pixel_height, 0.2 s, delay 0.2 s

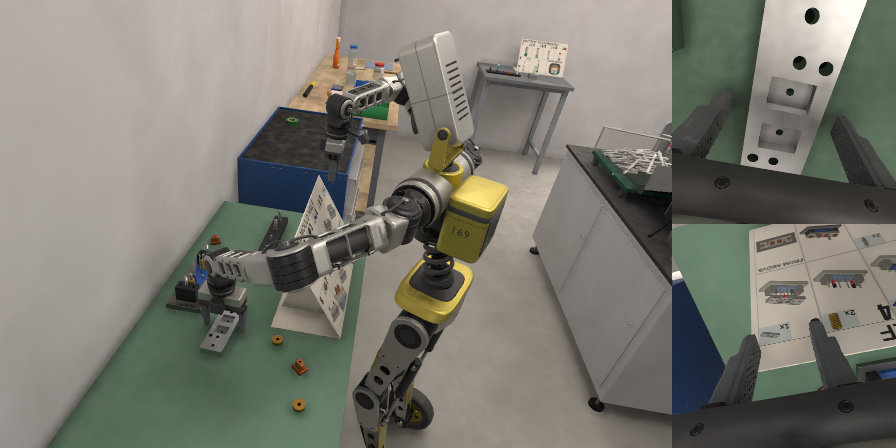R 49 608 1201, 0 100 0, -14 0 -99, 44. L -213 887 827, 0 100 0, 98 0 -20, 88. Base. Camera 910, 5 55 83, 100 -9 0

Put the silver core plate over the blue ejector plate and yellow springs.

R332172302 L224324016500500500500 B500500500
